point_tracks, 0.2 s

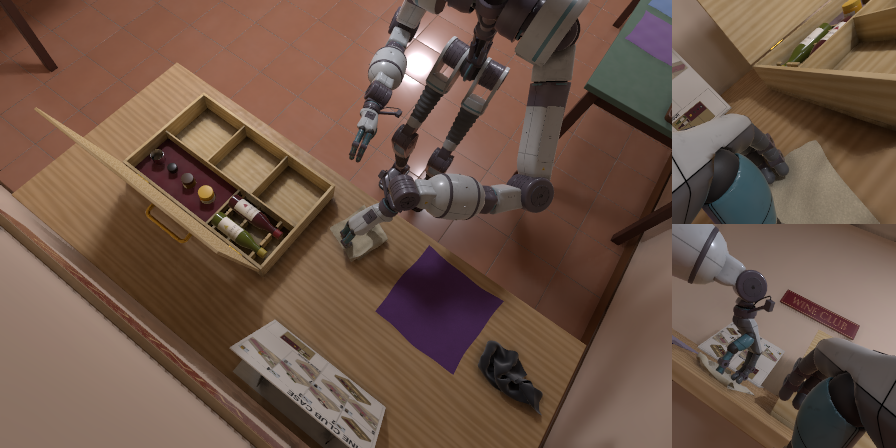R 81 -250 1585, -34 90 28, -18 23 -96, 60, tips 21 18 153, 30 98 155, 6 98 155. L 73 32 1476, -9 40 91, 84 -46 29, 63, tips 22 -17 153, 30 -99 155, 6 -100 154. Base. Camera 2197, 8 -40 -91
0: (369.4, 122.3, 1.552)
1: (358.9, 153.3, 1.623)
2: (355.9, 155.0, 1.547)
3: (0.021, 0.018, 0.153)
4: (0.030, 0.098, 0.155)
5: (0.006, 0.098, 0.155)
10: (362.1, 217.9, 1.367)
11: (366.8, 226.8, 1.488)
12: (346.6, 238.2, 1.464)
13: (0.022, -0.017, 0.153)
14: (0.030, -0.099, 0.155)
15: (0.006, -0.100, 0.154)
base: (0.000, 0.000, 0.000)

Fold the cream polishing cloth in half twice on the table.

0: (369.4, 122.3, 1.551)
1: (358.9, 153.3, 1.624)
2: (355.9, 155.1, 1.547)
10: (361.8, 215.6, 1.373)
11: (366.2, 223.7, 1.495)
12: (347.4, 236.8, 1.470)
13: (0.021, -0.017, 0.154)
14: (0.030, -0.100, 0.155)
